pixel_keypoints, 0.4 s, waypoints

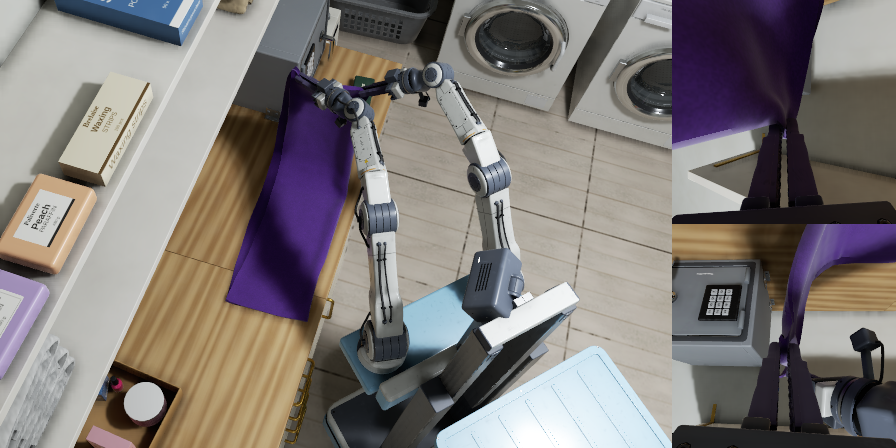R 80 -372 2042, -76 6 65, -37 78 -50, 7. L -98 -411 2050, -65 -49 57, -72 63 -28, 5. Camera 2822, 8 -47 -88

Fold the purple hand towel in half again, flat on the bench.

R560302522527310521526317523 L491316521462297523467292521
